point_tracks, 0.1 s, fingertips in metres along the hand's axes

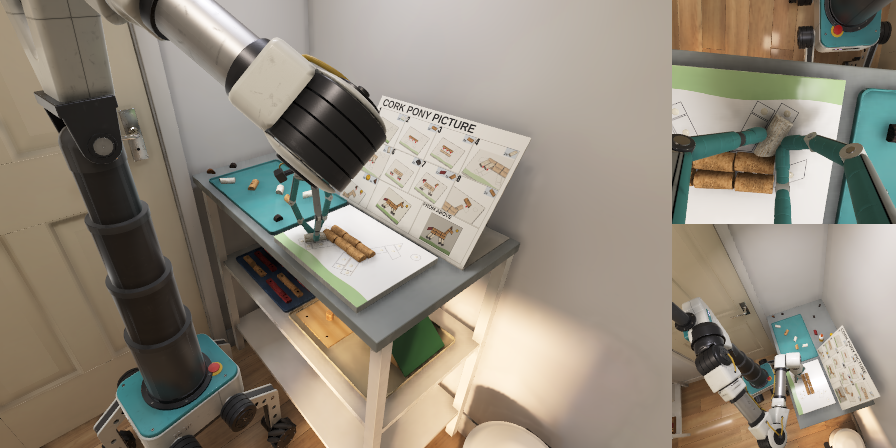R -52 14 892, 1 84 55, -24 -53 81, 11, tips 0 -28 199, 4 1 200, -4 1 200. Base. Camera 532, 0 -84 -55
0: (310.8, 183.8, 0.826)
1: (314.2, 232.8, 0.879)
2: (311.6, 225.6, 0.904)
3 thumb: (0.000, -0.028, 0.199)
4 index: (0.004, 0.001, 0.200)
5 middle: (-0.004, 0.001, 0.200)
base: (0.000, 0.000, 0.000)

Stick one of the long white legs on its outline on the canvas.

0: (311.2, 185.4, 0.829)
1: (315.0, 234.2, 0.882)
2: (312.3, 226.5, 0.908)
3 thumb: (0.000, -0.023, 0.198)
4 index: (-0.007, -0.004, 0.196)
5 middle: (0.007, -0.004, 0.196)
